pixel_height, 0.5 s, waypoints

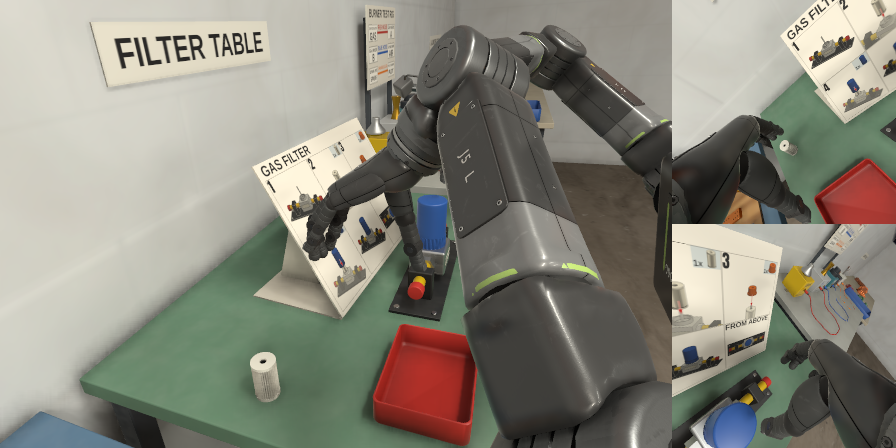R 187 255 788, 0 100 0, -3 0 100, 79, tips 15 0 124, 24 94 126, 6 94 125, -10 41 66, -22 39 60. L 27 240 436, 0 100 0, 89 0 -46, 96, tips 15 12 123, 21 -106 124, 4 -106 125, -13 -107 122, -28 -104 102. Base. Camera 459, -2 42 91, 100 5 0

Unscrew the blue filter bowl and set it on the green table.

R434181197501538499501t500500500i500500500m500500500r500500500l500499499 L369252218 B500500500
